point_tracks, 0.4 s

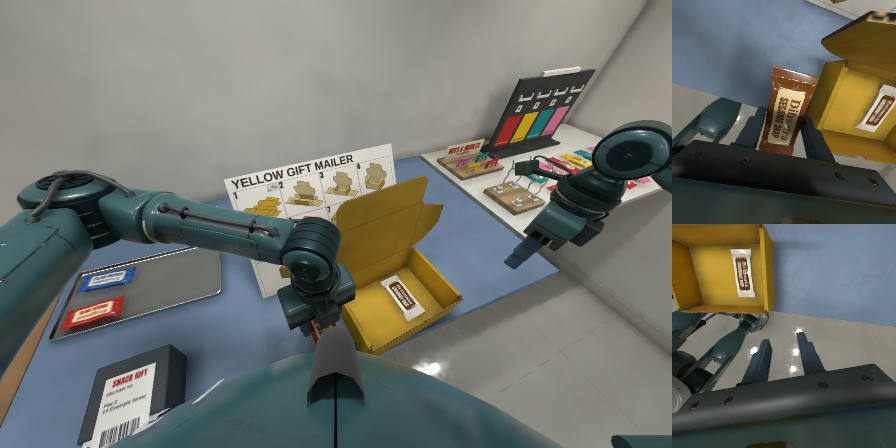R 331 57 437, -14 70 70, 76 -38 53, 36. L -29 178 439, 0 71 70, 89 -32 32, 49. Base. Head 0 45. Camera 561, 0 -71 -71
0: (571.9, 204.2, 0.353)
1: (511.9, 261.4, 0.422)
2: (522.7, 247.6, 0.451)
10: (315.9, 285.7, 0.355)
11: (336.2, 311.9, 0.451)
12: (301.7, 328.9, 0.428)
base: (0.000, 0.000, 0.000)
head: (-0.001, 0.784)

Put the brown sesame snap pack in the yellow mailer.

0: (572.1, 204.2, 0.353)
1: (511.9, 261.4, 0.422)
2: (522.8, 247.6, 0.451)
10: (380.4, 258.4, 0.401)
11: (385.7, 287.7, 0.496)
12: (359.3, 300.8, 0.476)
head: (-0.003, 0.784)
